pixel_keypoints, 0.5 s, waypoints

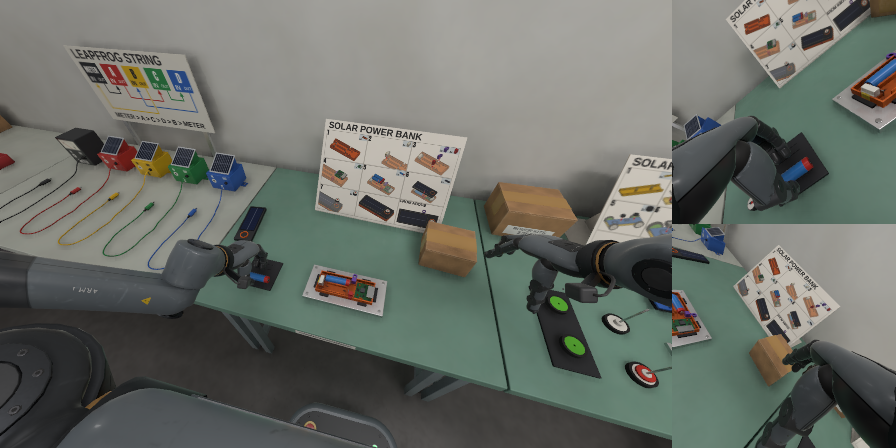R 346 104 469, 0 67 74, -13 -73 67, 96, tips 17 -13 122, 29 106 123, 6 107 125, -18 107 121. L -215 128 638, 0 68 73, -25 71 -66, 34, tips 17 -22 123, 26 -72 124, 6 -72 124, -13 -40 67. Base. Camera 599, 0 -68 -74

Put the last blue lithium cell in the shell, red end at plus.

R715520500t500500500 L408535525415589518426561525t500500500i500500500m500500500r500500500 B500500500
